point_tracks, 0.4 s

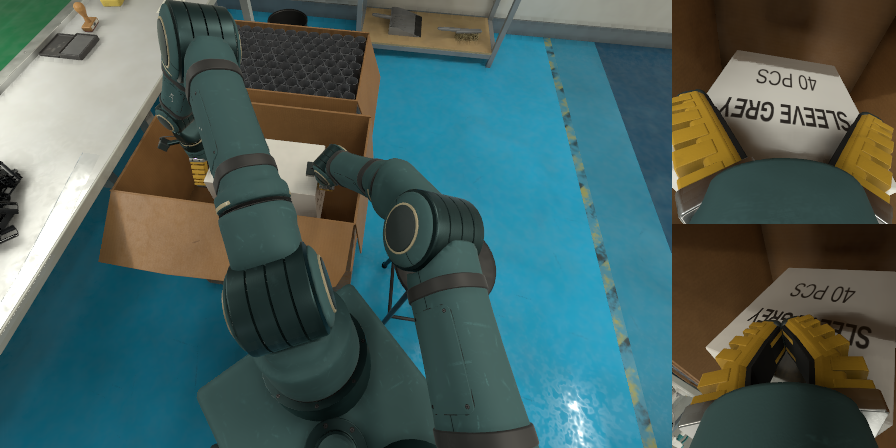R -25 -129 880, -10 -2 99, -13 99 1, 0. L -347 -158 913, 9 49 87, 14 -87 48, 87. Camera 1388, 0 -48 -88
0: (329.4, 169.2, 0.761)
1: (326.2, 171.8, 0.880)
2: (325.2, 179.2, 0.880)
10: (191.4, 135.7, 0.809)
11: (217.5, 152.2, 0.939)
12: (205.3, 182.1, 0.887)

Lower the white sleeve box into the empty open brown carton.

0: (325.2, 186.1, 0.818)
1: (321.8, 185.9, 0.937)
2: (320.8, 192.8, 0.938)
10: (206.2, 154.2, 0.870)
11: (229.7, 167.3, 0.999)
12: (218.3, 196.0, 0.948)
